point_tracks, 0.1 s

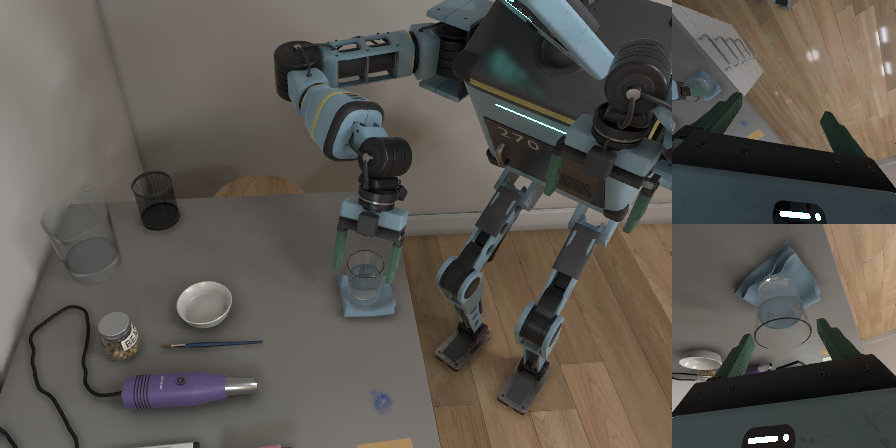R 50 81 1117, -16 94 32, 93 25 -27, 88. L 365 -29 891, 0 72 69, 75 46 -47, 110. Camera 917, 0 -72 -69
0: (374.7, 205.0, 1.080)
1: (335.1, 259.9, 1.132)
2: (391.3, 275.8, 1.103)
10: (614.8, 134.9, 0.808)
11: (633.1, 223.7, 0.860)
12: (547.5, 183.9, 0.922)

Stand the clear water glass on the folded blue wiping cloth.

0: (369.8, 185.6, 1.052)
1: (329.4, 242.7, 1.105)
2: (386.9, 258.6, 1.076)
10: (614.9, 134.8, 0.808)
11: (633.2, 223.6, 0.860)
12: (547.5, 183.8, 0.922)
